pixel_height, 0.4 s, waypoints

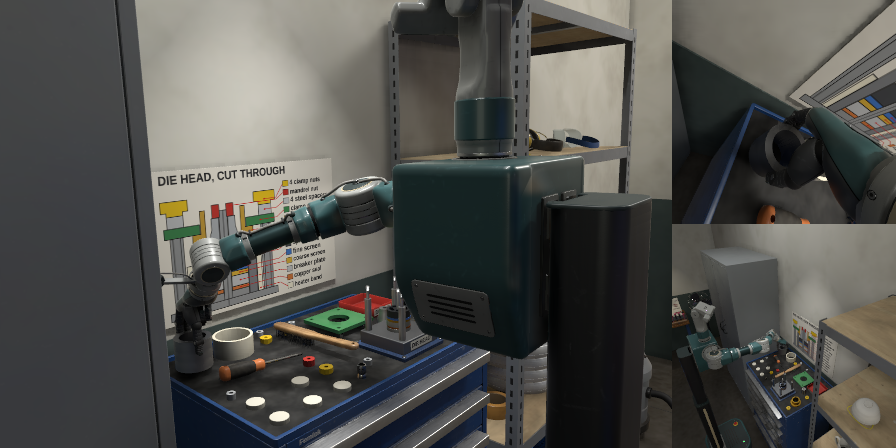R -326 429 1110, 0 100 0, -55 0 83, 70, tips 15 5 125, 24 91 126, 6 91 125, -10 43 56, -22 42 51. Base. Camera 496, -1 16 99, 100 4 0

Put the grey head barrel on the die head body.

R200313127500500500485t503543491i498476499m500477496r500499500l501500500
